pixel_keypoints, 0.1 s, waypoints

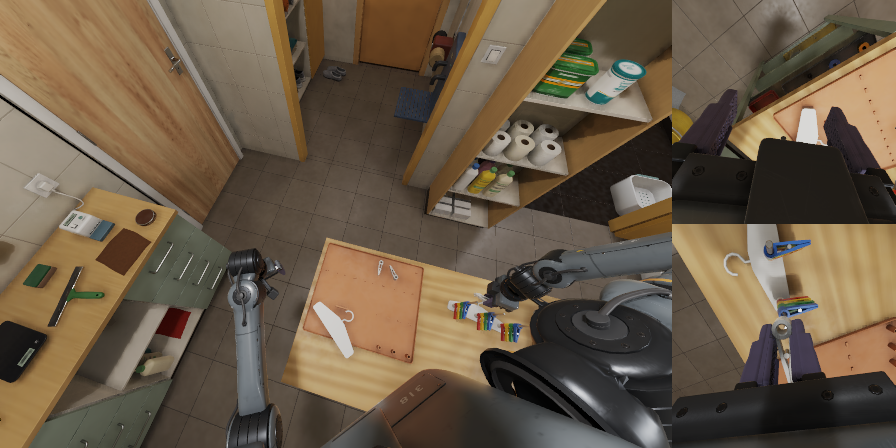R 526 262 768, 6 52 85, -44 78 -45, 18. L -232 186 766, 0 41 91, 86 -46 21, 94. Base. Camera 1042, 0 -41 -91

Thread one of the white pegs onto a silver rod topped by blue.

R682612482658613489660625496 L421568500 B500500501
